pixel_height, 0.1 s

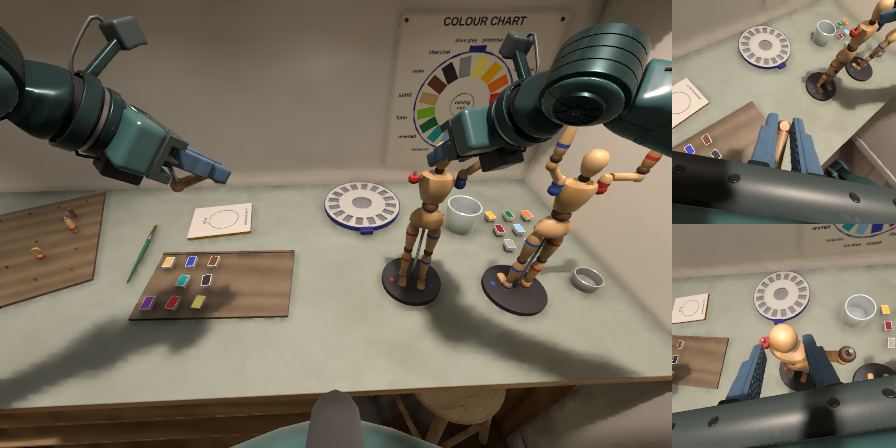R 172 222 409, -20 71 68, 96 0 28, 42. L -155 200 333, 50 71 50, 71 0 -71, 15. Base. Head 0 41. Camera 547, 0 66 75, 100 0 0

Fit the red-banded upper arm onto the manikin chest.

R463161330499502500496 L213169347500500500485 B500500500
